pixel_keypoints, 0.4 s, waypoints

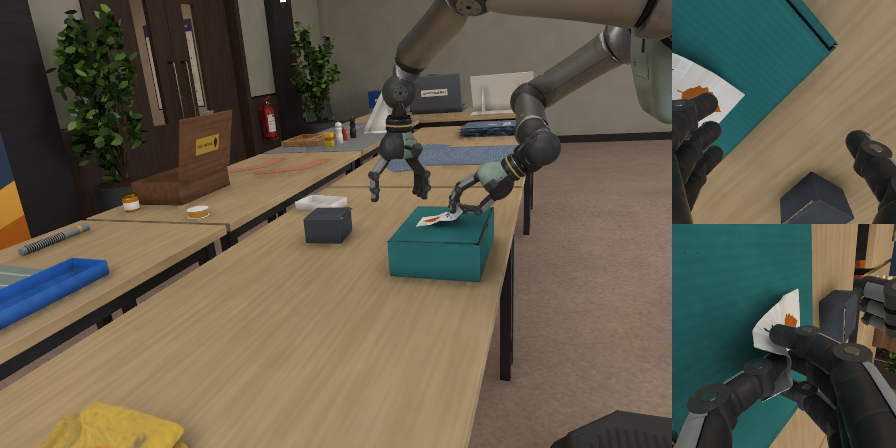R 294 -44 1229, -69 53 49, -61 -79 -1, 0, tips 0 -6 145, 23 -1 144, 0 7 147, -23 -2 144. L 148 -75 1207, 3 95 31, -96 12 -27, 98, tips 0 59 145, 23 -58 147, 0 -57 147, -23 -57 147. Base. Camera 480, -9 -95 -30

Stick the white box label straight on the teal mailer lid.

R660430500t500506497i500500500m500487494r500500500 L562383539535454561585456519t500500500i500500500m500500500r500500500 B500500500
